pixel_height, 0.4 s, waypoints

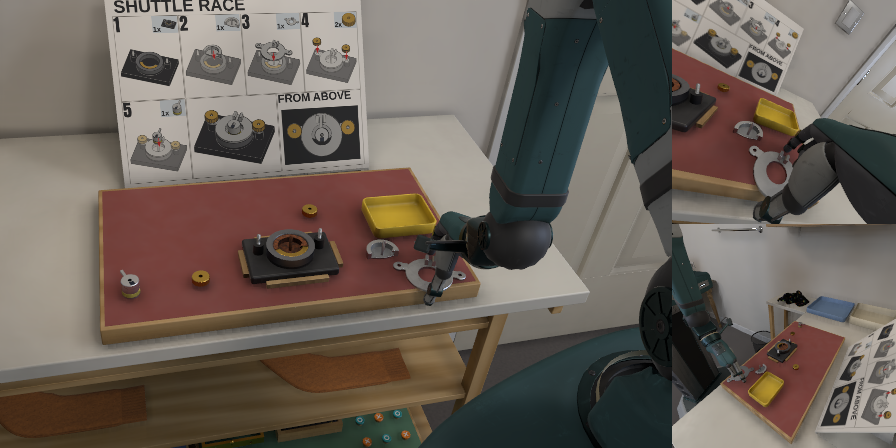R 198 649 737, -21 97 13, 12 -11 99, 53, tips 15 0 125, 15 94 126, 7 43 74. Base. Camera 689, 6 62 79, 100 -9 0

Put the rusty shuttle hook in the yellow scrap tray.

R436252075500500500501t500500500i500500500m500500500 B500500500
